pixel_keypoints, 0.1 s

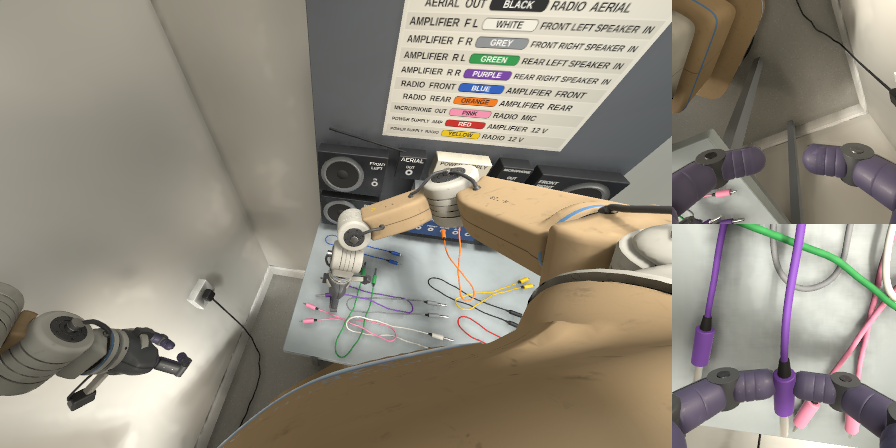R -12 219 699, -15 62 77, -2 78 -63, 7, tips 0 -12 129, 0 12 129. L -327 264 478, 11 49 87, -85 -41 33, 21, tips 0 19 130, 0 -19 131. Base. Head -26 50. Camera 712, 0 -63 -77

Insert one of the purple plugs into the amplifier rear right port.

R501580500495601496495610504t500506497i500491495 L292687500336678502350698498t500500500i500500500 B500500500 E500500
